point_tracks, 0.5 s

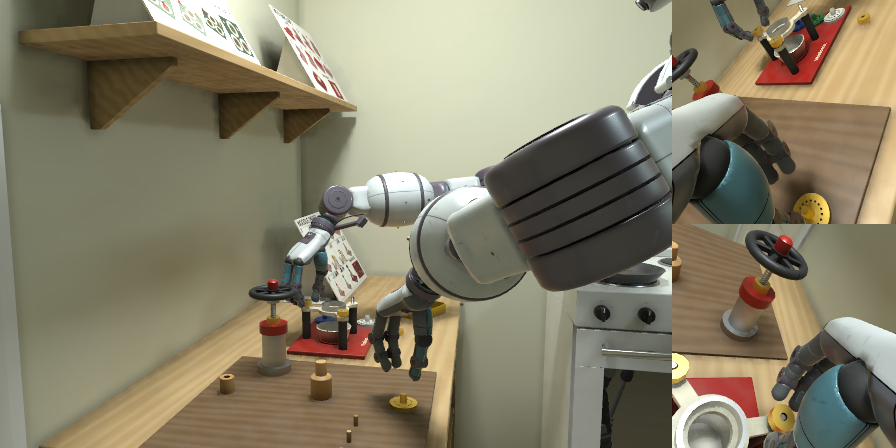R -72 180 1365, 1 99 13, -74 9 -67, 32, tips 21 32 153, 34 85 154, 9 84 154. L 121 253 1000, 0 99 11, 59 9 -80, 40, tips 21 -28 153, 34 -88 154, 9 -88 154. Base. Camera 457, -1 -99 -12
0: (305.3, 248.0, 1.349)
1: (314.0, 294.2, 1.382)
2: (297.6, 298.0, 1.347)
3: (0.021, 0.032, 0.153)
4: (0.034, 0.085, 0.154)
5: (0.009, 0.084, 0.154)
10: (402.7, 298.1, 0.987)
11: (413.4, 368.1, 0.976)
12: (390.6, 358.4, 1.024)
13: (0.021, -0.028, 0.153)
14: (0.034, -0.088, 0.154)
15: (0.009, -0.088, 0.154)
base: (0.000, 0.000, 0.000)

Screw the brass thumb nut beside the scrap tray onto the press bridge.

0: (304.8, 248.3, 1.350)
1: (306.5, 293.8, 1.390)
2: (304.6, 299.1, 1.338)
3: (0.021, 0.031, 0.153)
10: (402.5, 298.2, 0.987)
11: (413.2, 368.1, 0.976)
12: (390.5, 358.5, 1.024)
14: (0.034, -0.087, 0.154)
